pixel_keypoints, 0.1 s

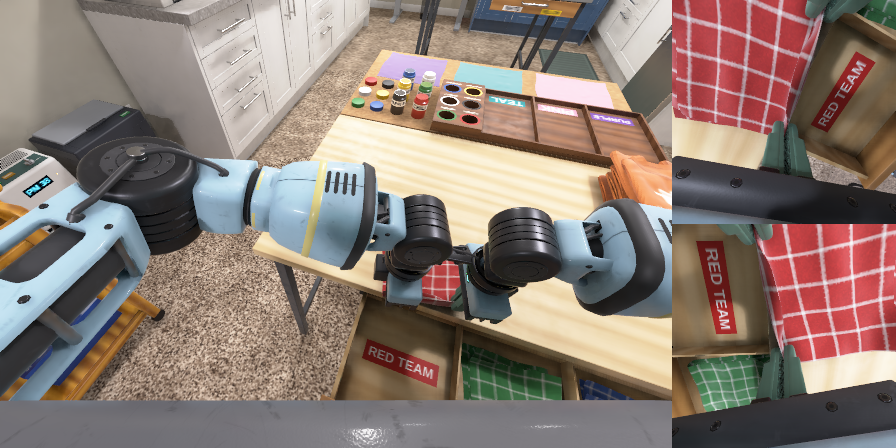R 226 145 499, 0 58 82, 14 -81 57, 3. L 108 129 513, 0 58 82, -14 81 -57, 3. Base. Head 0 53. Camera 1272, 0 -60 -80

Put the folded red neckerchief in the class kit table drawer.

R647594470617639479618625472 L563560498550613495553592501 B500500500
